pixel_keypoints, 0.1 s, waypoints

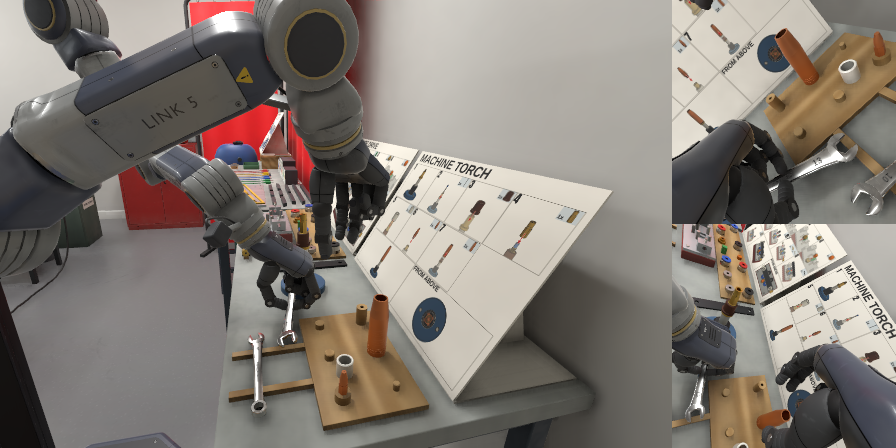R 1 19 405, -4 95 32, 42 -27 87, 47, tips 15 16 125, 24 78 126, 6 78 126, -10 40 66, -22 39 59. L -77 146 539, -3 95 32, -100 0 -10, 1, tips 18 -35 107, 19 -57 108, 6 -45 63, -10 -43 56, -22 -42 51. Base. Camera 328, 4 -95 -32

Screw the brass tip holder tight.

R503378496486536494511509503t500501500i500500500m500500500r500500500l500500500 L453531501450627502460627501t501492495i500504498m500500501r500500500l500500500 B501500500
